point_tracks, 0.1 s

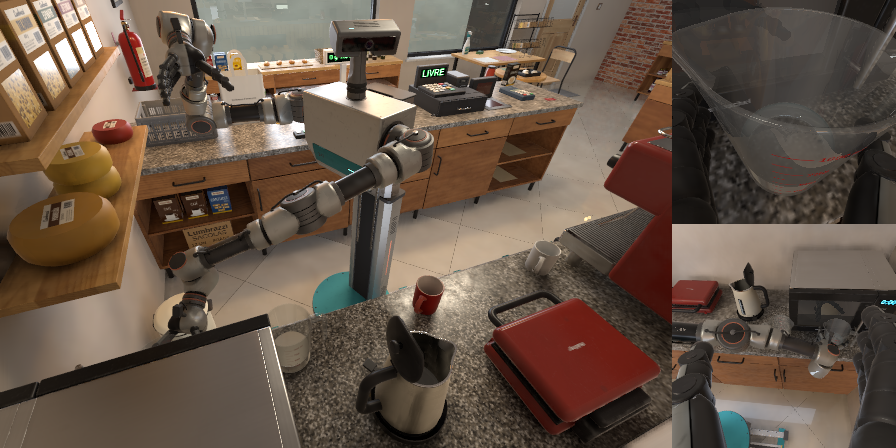R -334 -324 770, 42 83 -36, -88 27 -39, 126, tips 0 -75 145, 23 74 147, 0 74 147, -23 74 147. L -378 342 757, -4 86 -51, -100 -3 2, 126, tips 0 75 145, 23 -75 146, 0 -74 147, -23 -74 147. Base. Camera 824, 1 -78 -63
0: (183.6, 55.6, 0.814)
1: (226.7, 84.7, 0.799)
2: (162.7, 91.2, 0.742)
3: (0.000, -0.075, 0.145)
4: (0.023, 0.074, 0.147)
5: (0.000, 0.074, 0.147)
6: (-0.023, 0.074, 0.147)
10: (188.6, 316.8, 0.819)
11: (144.0, 366.7, 0.759)
12: (205.2, 369.5, 0.755)
13: (0.000, 0.075, 0.145)
14: (0.023, -0.075, 0.146)
15: (0.000, -0.074, 0.147)
16: (-0.023, -0.074, 0.147)
base: (0.000, 0.000, 0.000)

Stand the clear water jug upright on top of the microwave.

0: (183.5, 55.6, 0.814)
1: (226.7, 84.8, 0.799)
2: (162.7, 91.3, 0.742)
10: (188.3, 317.3, 0.818)
11: (143.7, 367.3, 0.758)
12: (204.8, 370.1, 0.754)
13: (0.000, 0.071, 0.145)
14: (0.023, -0.070, 0.147)
15: (0.000, -0.070, 0.147)
16: (-0.023, -0.070, 0.147)
